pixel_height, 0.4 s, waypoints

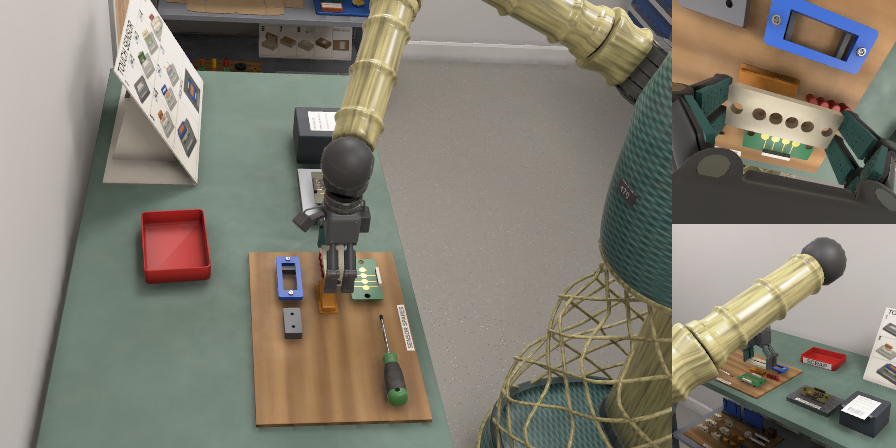R 96 1002 1103, 1 100 1, -11 -1 99, 107. Base. Camera 1066, 6 63 77, 100 -10 0

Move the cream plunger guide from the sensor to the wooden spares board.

R335310059499500501490 B500500500
